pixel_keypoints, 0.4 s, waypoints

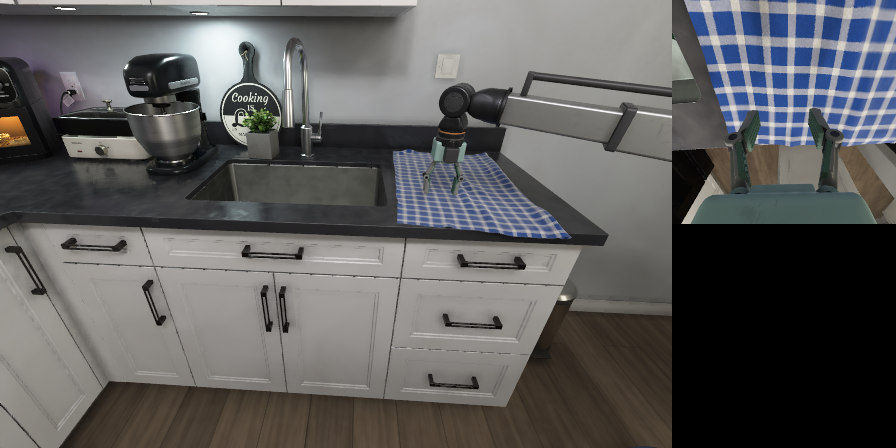R 283 -95 849, 0 85 52, 99 6 -9, 63. Base. Camera 1314, 1 -87 -50

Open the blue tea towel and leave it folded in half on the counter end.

R595380514573443514601445515 B500500500
